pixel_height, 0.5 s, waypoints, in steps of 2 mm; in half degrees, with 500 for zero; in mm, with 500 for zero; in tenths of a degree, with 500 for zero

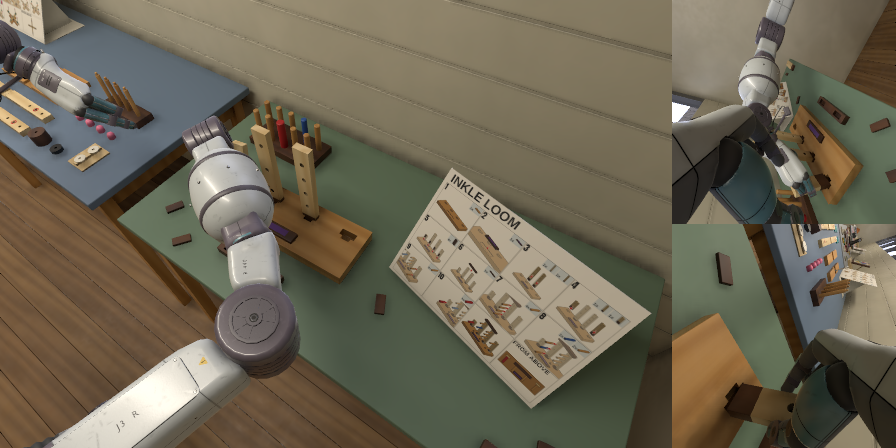R -294 744 771, 43 77 47, -83 14 54, 22, tips 22 29 153, 23 87 154, 9 56 79. L -520 557 720, 44 82 38, -75 10 66, 37, tips 21 -19 153, 21 -97 155, 9 -54 93. Base. Camera 1637, -2 81 59, 100 3 0

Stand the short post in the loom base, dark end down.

R237157446508503498485t502525494i504475493m500500500 L118117540t500500500i500500500m500500500
